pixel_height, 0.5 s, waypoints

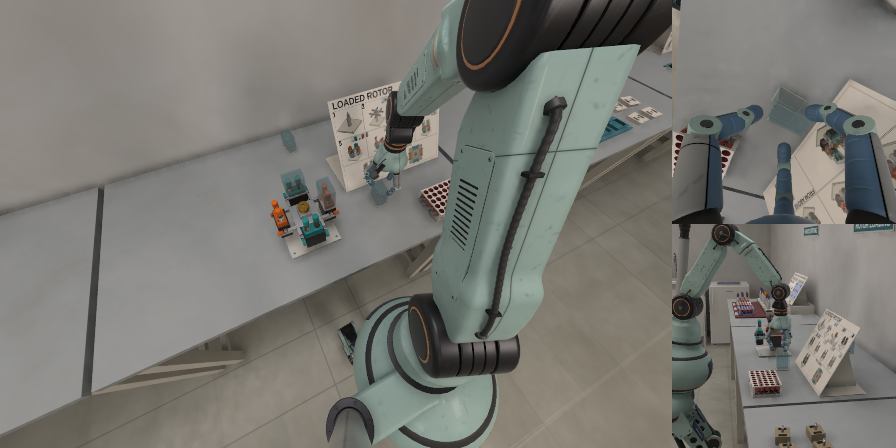R 154 559 469, 0 100 -1, -38 1 93, 55, tips 0 -35 146, 31 18 146, -31 18 146. Base. Camera 665, 0 87 50, 100 0 0

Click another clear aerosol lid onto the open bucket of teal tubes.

R382189074501502500499t500500500i501500500m500500500 B500500500
